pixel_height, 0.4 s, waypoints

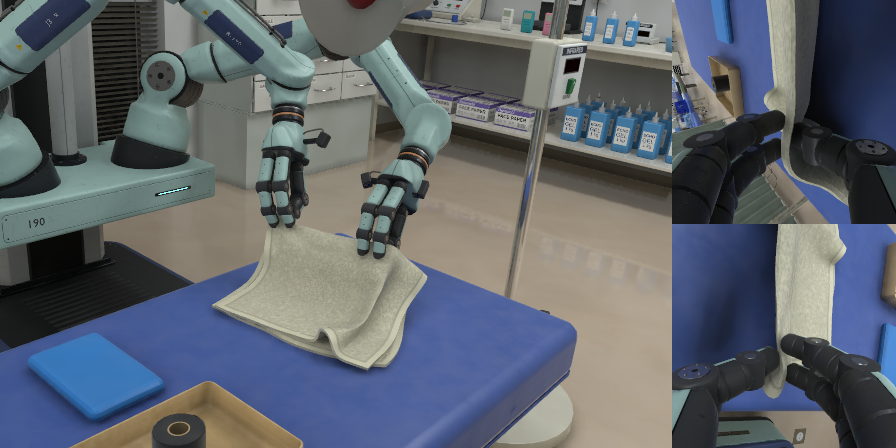R -65 448 1179, 3 83 -56, -46 -49 -74, 1, tips 0 -15 175, 15 6 179, -15 11 177. L 96 454 1072, -35 59 -73, 32 80 51, 1, tips 0 16 177, 15 -7 178, -15 -9 179. Camera 569, 2 36 93, 100 -7 0

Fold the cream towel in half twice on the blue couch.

R299234065497501503499t500523488i500477488m500484492 L389263065514504497499t500471485i500521490m500524488
